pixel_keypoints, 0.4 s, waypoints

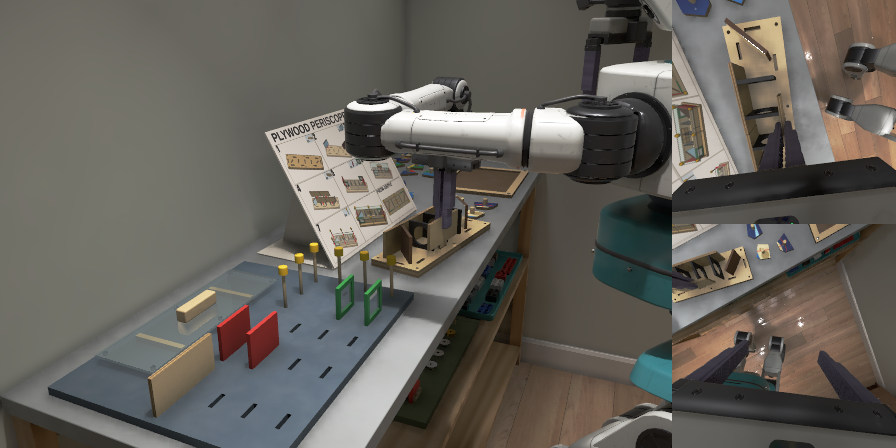R 557 -243 1204, 2 94 33, 88 -18 45, 128. L 220 -5 1221, 2 94 33, 79 19 -58, 5. Base. Camera 483, -2 -94 -34

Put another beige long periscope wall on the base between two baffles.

L608419503609504504601501501 B500500500
